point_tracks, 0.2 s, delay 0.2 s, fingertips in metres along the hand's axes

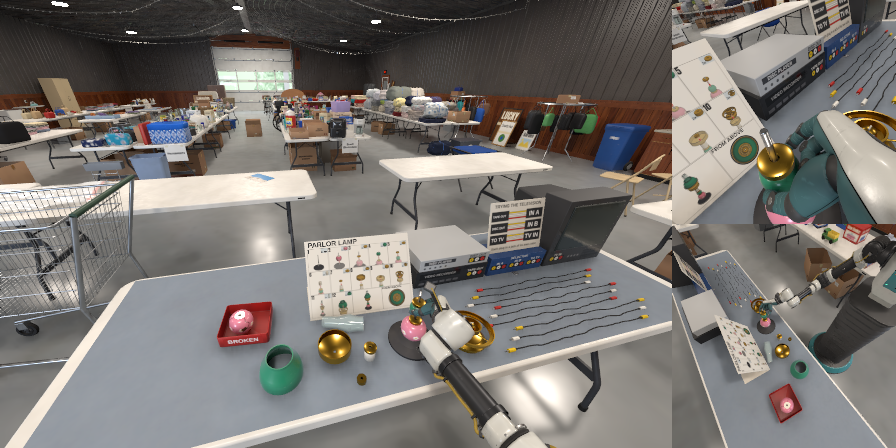R 268 269 828, -44 33 83, 79 -29 54, 30, tips 15 16 124, 15 76 125, 6 45 63, -10 43 56, -22 42 51. Base. Camera 1530, 0 -88 -47
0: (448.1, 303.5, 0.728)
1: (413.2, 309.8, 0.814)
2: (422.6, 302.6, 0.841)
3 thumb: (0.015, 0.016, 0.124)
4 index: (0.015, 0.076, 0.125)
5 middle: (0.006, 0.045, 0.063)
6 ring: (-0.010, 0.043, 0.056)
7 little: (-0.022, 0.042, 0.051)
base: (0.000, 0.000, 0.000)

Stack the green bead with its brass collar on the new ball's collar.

0: (445.4, 311.1, 0.742)
1: (413.0, 315.6, 0.833)
2: (419.5, 310.4, 0.852)
3 thumb: (0.017, 0.034, 0.121)
4 index: (0.017, 0.057, 0.122)
6 ring: (-0.011, 0.042, 0.056)
7 little: (-0.021, 0.042, 0.050)
